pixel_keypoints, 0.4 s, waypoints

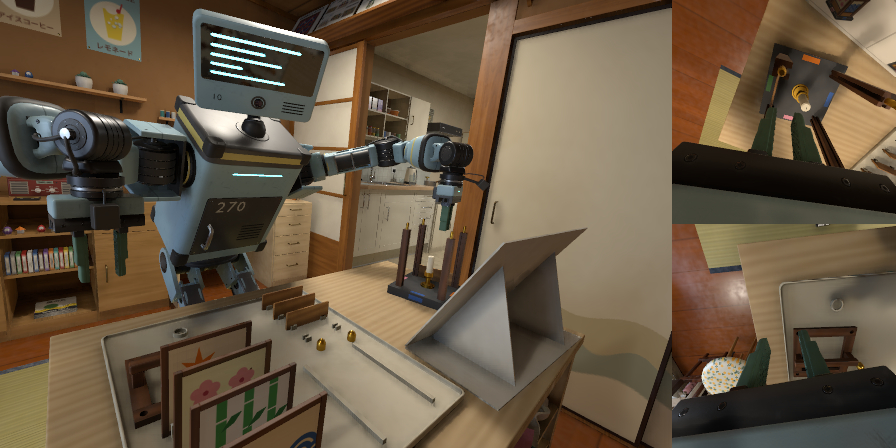R -374 75 491, -9 98 20, 65 -9 75, 36. L 323 6 910, -9 98 19, -56 11 -82, 20. Base. Camera 360, 9 -98 -19

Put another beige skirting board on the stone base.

R263457499 L589456363584527356581521379 B500500500
